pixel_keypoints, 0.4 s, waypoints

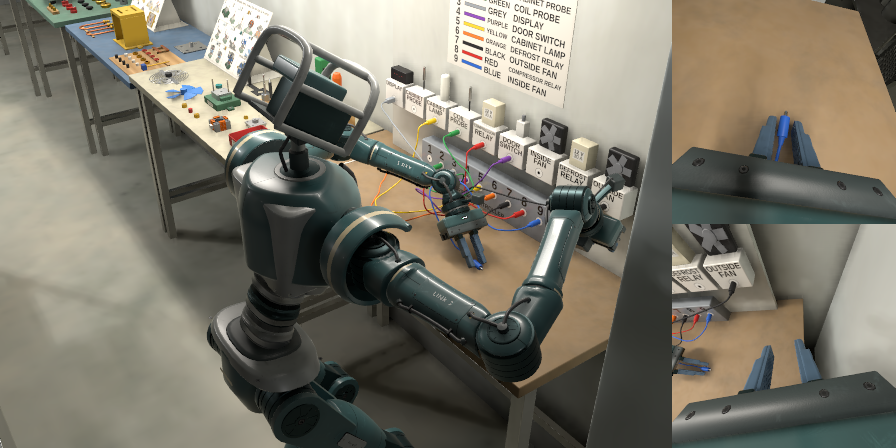R 515 34 1380, 54 33 78, 69 35 -63, 30. L 341 90 1740, 33 93 -18, -91 25 -34, 22. Base. Camera 1021, -4 -85 -53

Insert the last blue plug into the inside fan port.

R748495500751519500775533500 L621490501635560503641556499 B500500500
